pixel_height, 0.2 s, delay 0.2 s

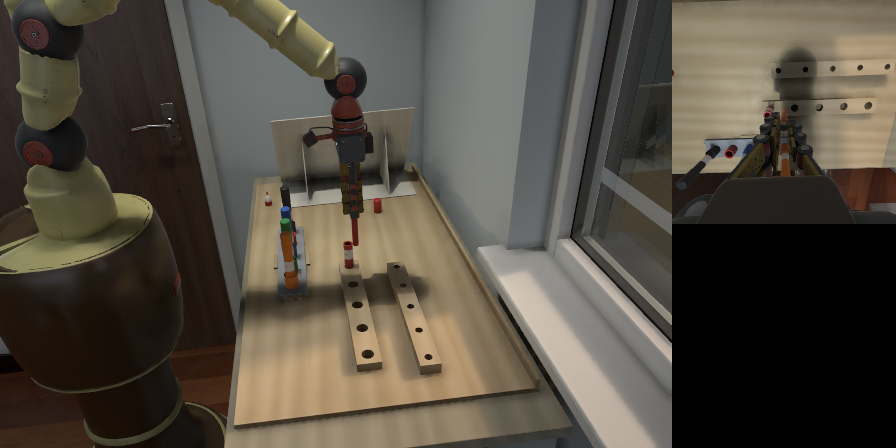R 3 520 979, 1 100 0, 10 -1 -99, 12. Base. Camera 732, -3 49 87, 100 7 0

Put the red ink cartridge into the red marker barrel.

R344202204501500500496 B500500500
